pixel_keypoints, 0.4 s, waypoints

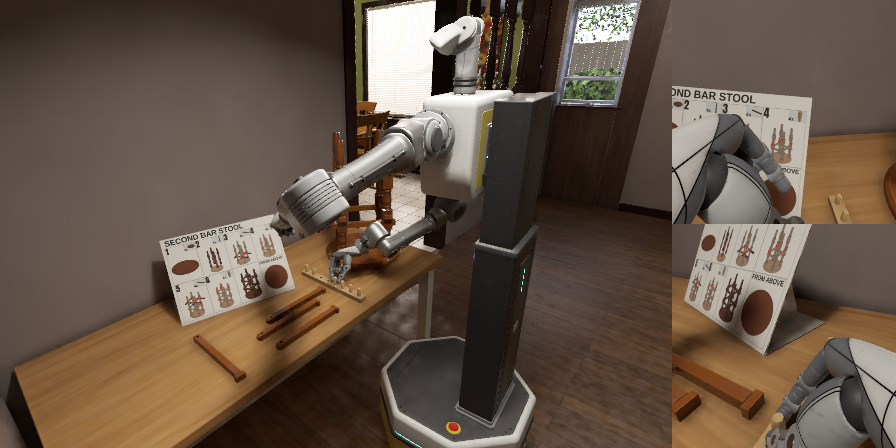R 0 211 1491, -26 96 -13, -87 -17 47, 0, tips 17 39 133, 17 63 135, 7 47 77, -11 43 68. L -131 30 1301, 35 56 75, 83 18 -53, 13, tips 15 -30 134, 17 -72 135, 7 -47 80, -11 -43 71. Base. Camera 1411, -4 -92 -39

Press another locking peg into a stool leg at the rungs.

R507536500502582498496579501t503526489i505475489m500500495r500501495 Lt500500500i500500500m500500500r500500499 B500500500
